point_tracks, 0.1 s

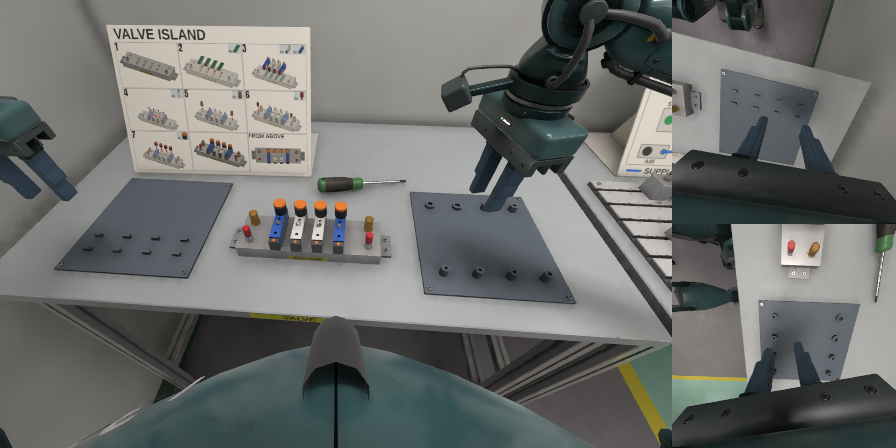R 205 -41 389, -1 67 74, -19 -73 66, 28. L -409 -49 405, 0 66 75, -100 -5 5, 45. Base. Head 0 48. Camera 424, 0 -67 -74
0: (531.6, 106.1, 0.300)
1: (496.0, 204.5, 0.373)
2: (476.9, 181.3, 0.404)
10: (-37.6, 106.5, 0.316)
11: (23.5, 187.4, 0.407)
12: (67.1, 189.6, 0.404)
base: (0.000, 0.000, 0.000)
head: (0.000, 0.838)

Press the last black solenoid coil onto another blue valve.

0: (573.9, 113.0, 0.292)
1: (534.3, 210.6, 0.367)
2: (502.5, 189.4, 0.394)
10: (-37.4, 106.5, 0.316)
11: (23.6, 187.4, 0.407)
12: (67.2, 189.7, 0.404)
